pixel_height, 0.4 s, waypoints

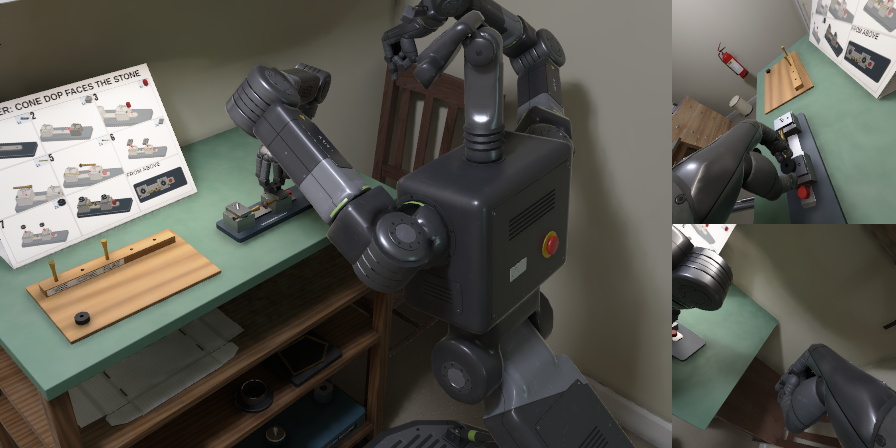R 143 557 1433, 0 100 0, -72 0 69, 0, tips 22 44 80, 18 48 125, 6 44 75, -10 40 66, -22 38 59. L -115 736 1262, 0 100 0, 57 0 82, 21, tips 15 -26 125, 24 -62 126, 6 -62 125, -10 -40 66, -21 -39 60. Camera 810, 1 55 83, 100 -2 0

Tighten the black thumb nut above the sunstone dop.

R396074254t500500500i500501500m500499500r500500501l500500500 L274183073500584499483t500487497i499505498m500507498r500500496l501500497
